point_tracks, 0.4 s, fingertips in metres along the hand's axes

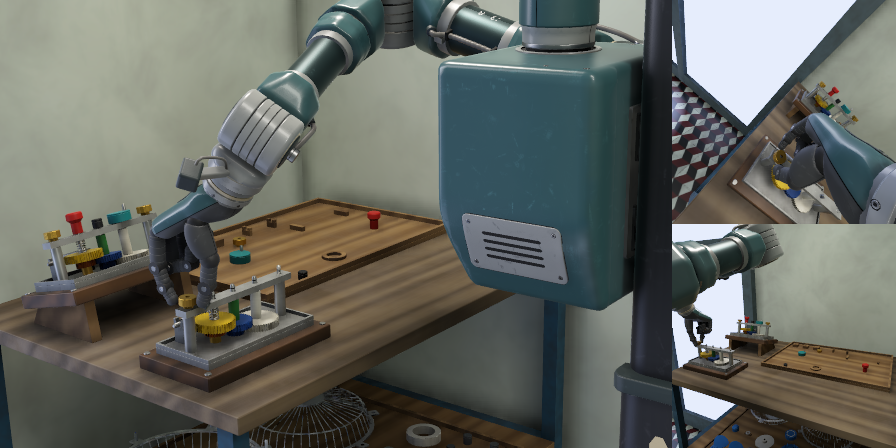R -170 82 1285, 3 96 27, -85 -12 51, 13, tips 12 28 124, 19 67 126, 6 45 67, -10 41 60, -21 40 54. Camera 518, -3 -96 -27
0: (179.1, 192.7, 1.252)
1: (197.9, 296.2, 1.276)
2: (175.2, 292.0, 1.293)
3 thumb: (0.012, 0.028, 0.124)
4 index: (0.019, 0.067, 0.126)
5 middle: (0.006, 0.045, 0.067)
6 ring: (-0.010, 0.041, 0.060)
7 little: (-0.021, 0.040, 0.054)

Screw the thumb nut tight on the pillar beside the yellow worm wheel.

0: (179.3, 192.8, 1.252)
1: (193.6, 295.4, 1.280)
2: (179.9, 292.8, 1.290)
3 thumb: (0.004, 0.039, 0.124)
4 index: (0.027, 0.055, 0.125)
5 middle: (0.006, 0.045, 0.070)
6 ring: (-0.010, 0.041, 0.062)
7 little: (-0.021, 0.040, 0.056)
